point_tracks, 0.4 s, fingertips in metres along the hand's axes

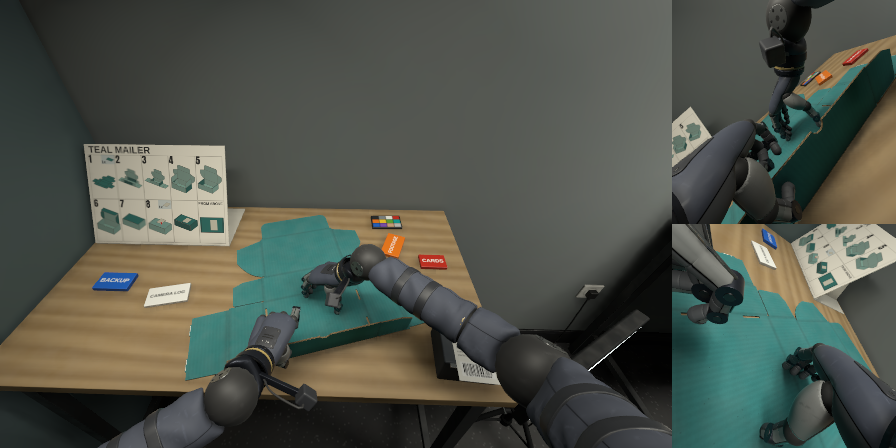R -34 195 772, -2 76 64, -83 -37 41, 76, tips 16 3 124, 21 95 125, 4 94 125, -12 95 122, -27 94 107. L -92 244 646, 9 46 88, -21 87 -44, 24, tips 16 -20 106, 17 -73 107, 6 -44 74, -10 -40 66, -22 -39 60. Base. Camera 1522, 0 -77 -64
0: (321.0, 268.5, 0.695)
1: (337.6, 309.5, 0.752)
2: (306.6, 291.5, 0.792)
3 thumb: (0.016, 0.003, 0.124)
4 index: (0.021, 0.095, 0.125)
5 middle: (0.004, 0.094, 0.125)
6 ring: (-0.012, 0.095, 0.122)
7 little: (-0.027, 0.094, 0.107)
10: (276.5, 329.4, 0.540)
11: (288.4, 349.1, 0.636)
12: (294.1, 327.7, 0.655)
13 thumb: (0.016, -0.020, 0.106)
14 index: (0.017, -0.073, 0.107)
15 middle: (0.006, -0.044, 0.074)
16 ring: (-0.010, -0.040, 0.066)
17 little: (-0.022, -0.039, 0.060)
base: (0.000, 0.000, 0.000)

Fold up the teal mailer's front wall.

0: (322.3, 272.9, 0.705)
1: (339.0, 313.1, 0.762)
2: (307.3, 294.6, 0.803)
3 thumb: (0.012, 0.000, 0.125)
5 middle: (0.004, 0.095, 0.125)
7 little: (-0.028, 0.096, 0.107)
10: (276.6, 328.8, 0.541)
11: (288.5, 348.4, 0.637)
12: (294.1, 327.5, 0.656)
13 thumb: (0.017, -0.020, 0.106)
14 index: (0.016, -0.073, 0.108)
15 middle: (0.006, -0.044, 0.075)
17 little: (-0.021, -0.039, 0.060)
